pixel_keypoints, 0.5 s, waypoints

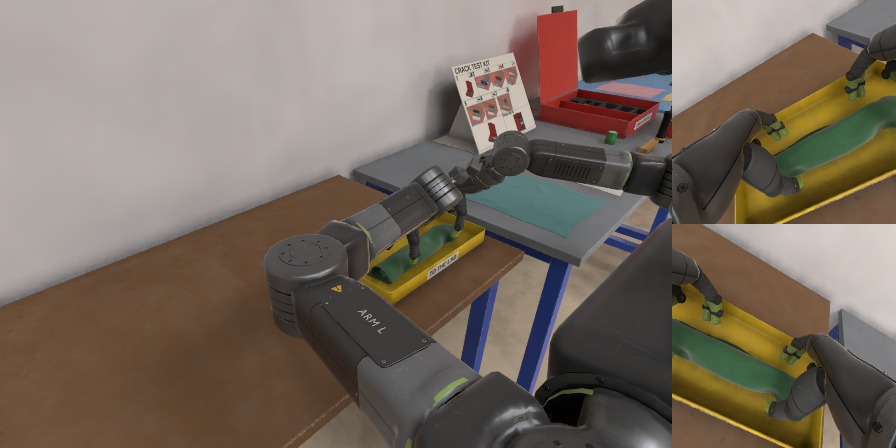R 234 5 1009, -14 92 36, -69 -36 63, 64, tips 15 7 124, 24 86 125, 6 87 125, -10 40 66, -22 39 59. L 126 56 919, 15 78 61, 69 36 -63, 64, tips 15 -7 124, 24 -87 125, 6 -87 125, -10 -40 66, -21 -39 59. Base. Camera 1353, 0 -87 -50

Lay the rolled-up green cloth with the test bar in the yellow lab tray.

R636366425640459431606440435t500499500i500500500m500500500r500500499l500500499 L573404412594501411555476421t500501500i500500500m500501500r500500500l500500499 B500499500
